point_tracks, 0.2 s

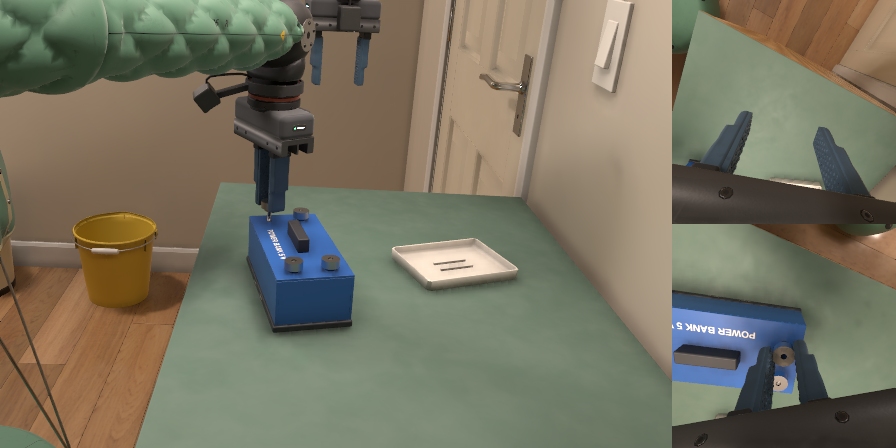R -83 -31 914, -7 92 38, -60 -35 72, 20. L 3 -235 1147, -7 92 38, 96 -4 29, 60. Camera 416, 7 -92 -38
0: (273.1, 105.7, 0.868)
1: (277.8, 203.7, 0.900)
2: (261.1, 193.6, 0.929)
10: (342.7, -2.4, 1.102)
11: (360.6, 76.4, 1.159)
12: (312.6, 75.5, 1.136)

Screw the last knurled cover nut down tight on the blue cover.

0: (273.2, 107.2, 0.868)
1: (276.6, 204.3, 0.902)
2: (262.3, 195.7, 0.926)
10: (342.6, -2.4, 1.102)
11: (360.6, 76.4, 1.158)
12: (312.6, 75.5, 1.135)
